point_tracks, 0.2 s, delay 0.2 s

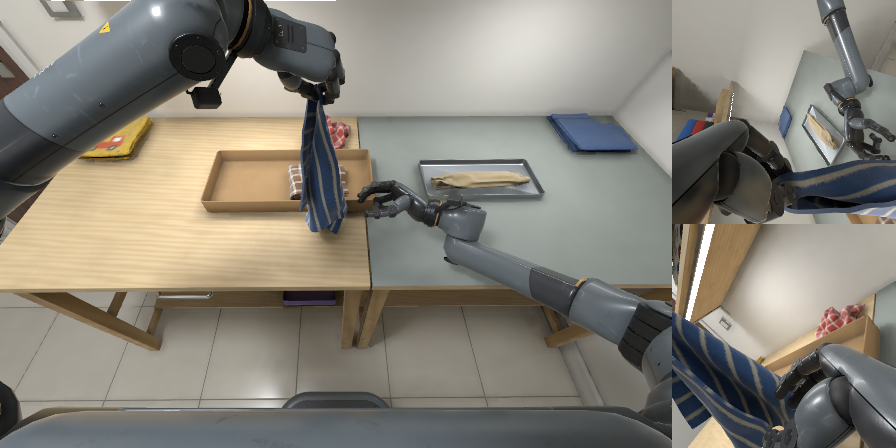R 73 -45 669, -96 28 -2, -24 -79 56, 32, tips 17 22 124, 26 71 124, 6 71 125, -13 40 67. L -30 -206 451, 7 1 100, -100 3 7, 0, tips 17 -44 121, 25 -59 124, 6 -53 122, -14 -43 56. Base. Head 0 54. Camera 634, 0 -58 -81
0: (414.9, 189.8, 0.672)
1: (369.5, 212.4, 0.655)
2: (362.7, 195.6, 0.684)
3: (0.017, 0.022, 0.124)
4: (0.026, 0.071, 0.124)
5: (0.006, 0.071, 0.125)
6: (-0.013, 0.040, 0.067)
10: (301.6, 44.7, 0.331)
11: (309.6, 93.3, 0.452)
12: (322.1, 92.5, 0.450)
13: (0.017, -0.044, 0.121)
14: (0.025, -0.059, 0.124)
15: (0.006, -0.053, 0.122)
16: (-0.014, -0.043, 0.056)
base: (0.000, 0.000, 0.000)
head: (-0.001, 0.949)

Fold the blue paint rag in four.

0: (407.2, 193.4, 0.675)
1: (361.8, 216.0, 0.657)
2: (355.4, 199.1, 0.687)
6: (-0.013, 0.041, 0.066)
10: (301.3, 44.5, 0.331)
11: (309.4, 93.1, 0.452)
12: (321.9, 92.4, 0.450)
13: (0.021, -0.073, 0.105)
14: (0.024, -0.041, 0.116)
15: (0.006, -0.042, 0.115)
16: (-0.013, -0.043, 0.056)
